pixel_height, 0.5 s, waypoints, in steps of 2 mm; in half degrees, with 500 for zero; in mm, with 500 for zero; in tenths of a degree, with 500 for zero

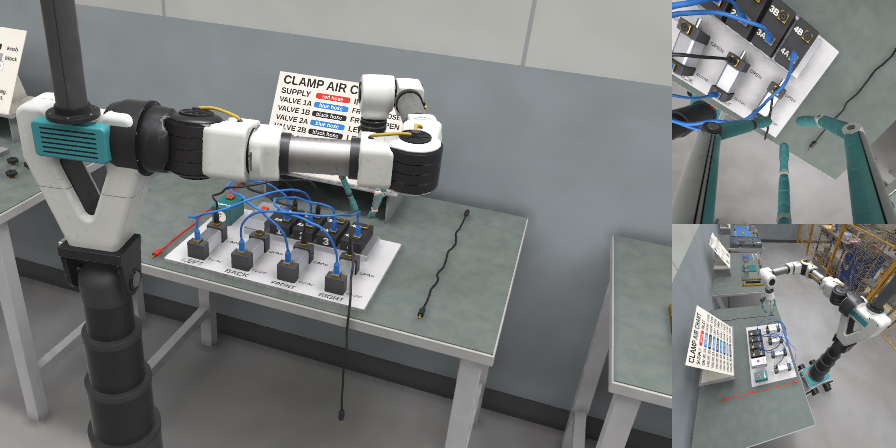R 112 744 1426, 0 100 0, 96 -1 -27, 44, tips 0 -28 200, 25 14 199, -24 14 199. Base. Camera 1803, 2 48 87, 100 -5 0

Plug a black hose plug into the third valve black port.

R376211538500548500500t500500500i500500500m500500500 B501500500
